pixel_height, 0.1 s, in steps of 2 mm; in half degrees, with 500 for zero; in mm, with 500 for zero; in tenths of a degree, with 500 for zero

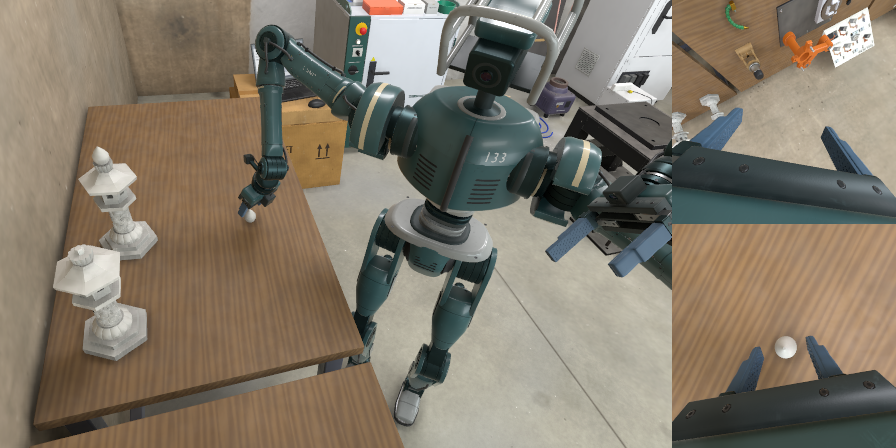R -172 865 962, -35 90 25, 59 0 80, 60. L 362 384 375, -72 50 -49, 7 -65 -76, 110. Base. Camera 1770, 7 69 72, 100 -10 0

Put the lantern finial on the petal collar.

R249211441500500500500 L584256693500500500500 B500500500
